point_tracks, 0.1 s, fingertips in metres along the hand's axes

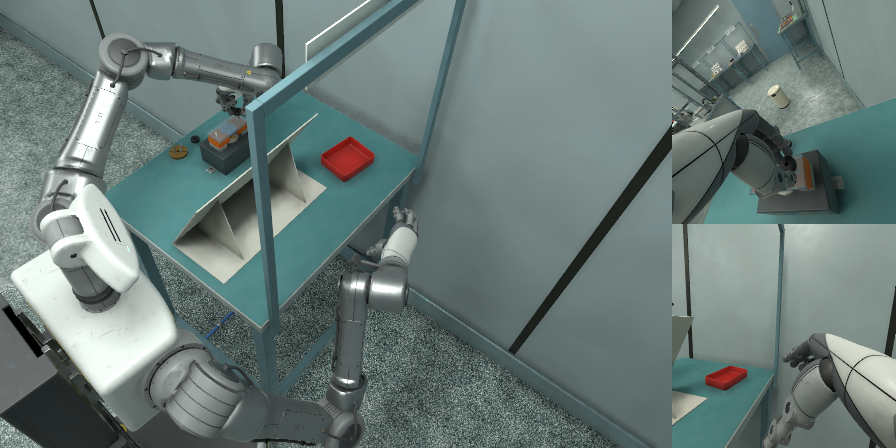R 115 18 1311, -25 -14 96, 64 -77 5, 104, tips 9 -10 133, 25 112 135, 7 113 135, -11 113 131. L -282 -326 1564, -5 60 80, 95 27 -14, 18, tips 16 -33 134, 25 -69 135, 7 -67 135, -11 -47 60. Base. Camera 1220, 5 -60 -80
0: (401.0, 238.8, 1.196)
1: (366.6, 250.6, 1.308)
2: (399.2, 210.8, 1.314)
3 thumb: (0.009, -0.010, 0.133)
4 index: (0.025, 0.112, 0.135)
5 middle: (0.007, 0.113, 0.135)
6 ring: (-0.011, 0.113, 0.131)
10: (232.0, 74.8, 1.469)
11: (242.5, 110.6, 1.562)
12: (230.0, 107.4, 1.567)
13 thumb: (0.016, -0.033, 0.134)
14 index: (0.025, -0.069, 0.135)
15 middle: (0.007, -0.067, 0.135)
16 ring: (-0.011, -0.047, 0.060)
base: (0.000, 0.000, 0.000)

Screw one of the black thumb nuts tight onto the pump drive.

0: (401.0, 238.8, 1.196)
1: (366.6, 250.6, 1.308)
2: (399.2, 210.8, 1.315)
10: (232.5, 76.4, 1.473)
11: (240.5, 111.4, 1.567)
12: (233.0, 109.4, 1.570)
13 thumb: (0.014, -0.044, 0.131)
14 index: (0.024, -0.063, 0.133)
15 middle: (0.006, -0.062, 0.133)
